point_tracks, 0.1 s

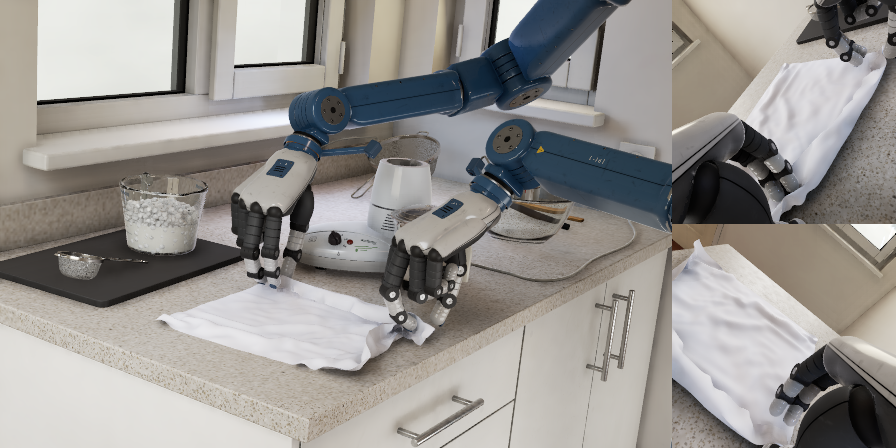R -95 76 1730, -8 97 25, -53 17 -83, 30, tips 22 41 177, 34 92 178, 9 92 178, -14 57 94, -31 55 85. L 128 133 1579, -8 97 25, 92 -3 40, 30, tips 21 -41 177, 34 -92 178, 9 -92 178, -14 -57 94, -30 -55 84. Camera 532, 8 -97 -24
0: (281.6, 198.0, 1.701)
1: (285.4, 266.7, 1.751)
2: (267.8, 273.0, 1.710)
3: (0.022, 0.041, 0.177)
4: (0.034, 0.092, 0.178)
5: (0.009, 0.092, 0.178)
6: (-0.014, 0.057, 0.094)
7: (-0.031, 0.055, 0.085)
10: (429.2, 234.9, 1.549)
11: (436.0, 311.9, 1.589)
12: (406.1, 314.0, 1.569)
13: (0.021, -0.041, 0.177)
14: (0.034, -0.092, 0.178)
15: (0.009, -0.092, 0.178)
16: (-0.014, -0.057, 0.094)
17: (-0.030, -0.055, 0.084)

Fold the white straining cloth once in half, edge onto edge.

0: (282.0, 197.2, 1.700)
1: (285.7, 266.0, 1.750)
2: (268.2, 272.3, 1.709)
3: (0.022, 0.042, 0.176)
7: (-0.030, 0.056, 0.085)
10: (429.3, 234.9, 1.549)
11: (436.1, 311.9, 1.589)
12: (406.1, 314.0, 1.569)
13: (0.021, -0.040, 0.176)
17: (-0.030, -0.056, 0.084)
